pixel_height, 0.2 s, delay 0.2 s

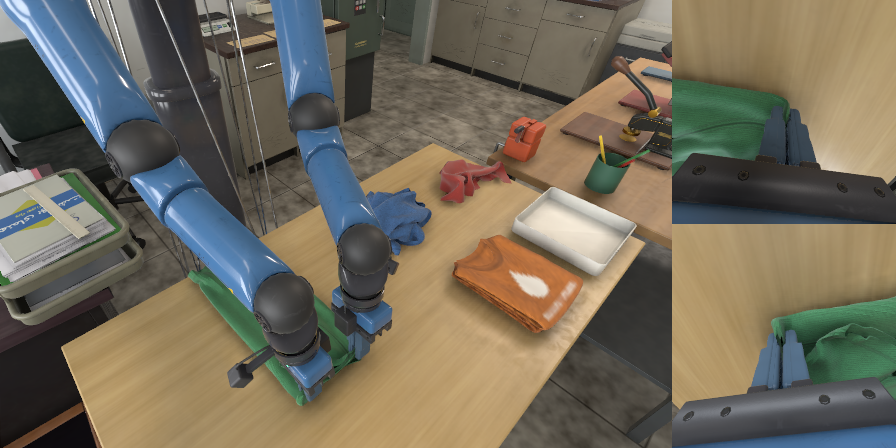R -39 620 295, 11 99 -1, -66 8 75, 7. L 44 621 368, 1 99 -12, 67 -9 -74, 7. Base. Camera 650, 0 66 75, 100 0 0

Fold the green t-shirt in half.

R320398034495501495501 L369356033495500495501 B500500500
